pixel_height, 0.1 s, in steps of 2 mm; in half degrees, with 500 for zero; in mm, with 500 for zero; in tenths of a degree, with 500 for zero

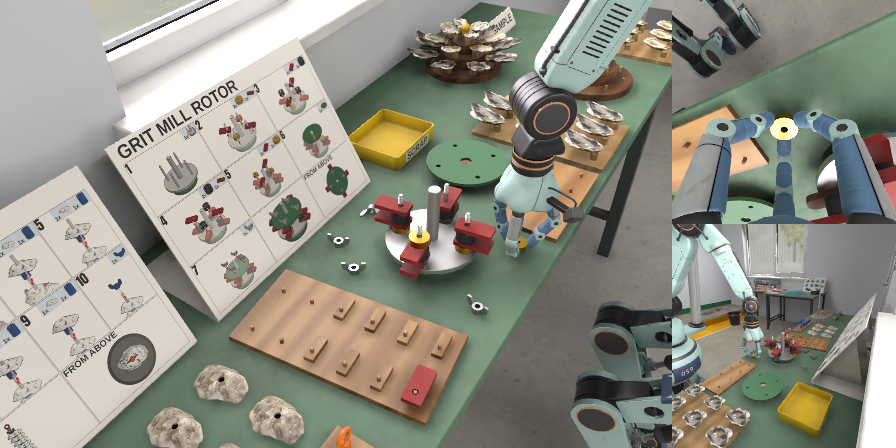R 260 679 739, 1 100 0, -100 1 -2, 25, tips 0 -21 146, 18 10 146, -18 11 146. Base. Camera 1441, -4 65 76, 100 6 0

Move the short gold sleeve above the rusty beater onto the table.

R517243378500500500485t500509496i488494494m511493495 B500500500
